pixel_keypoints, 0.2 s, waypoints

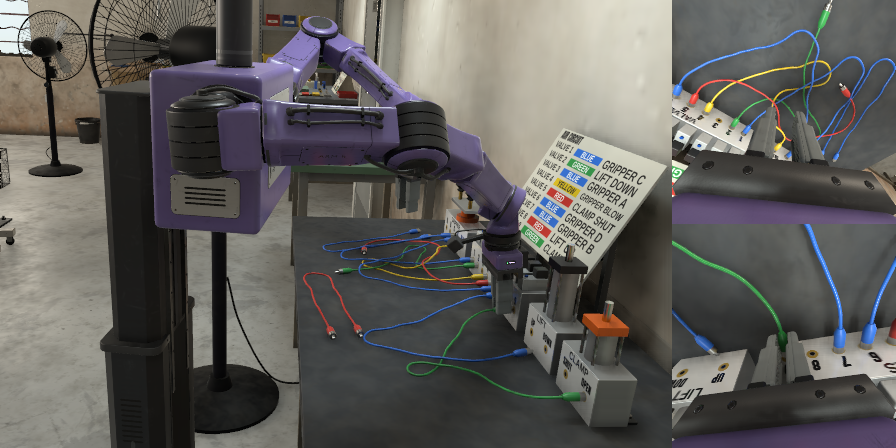R 322 158 1217, 8 95 31, -9 -30 95, 12. L 162 -43 1430, 1 94 33, -54 -28 80, 23. Base. Camera 541, 5 -95 -30

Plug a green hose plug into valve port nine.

R665533501667623505664616496 L571394500 B500500500
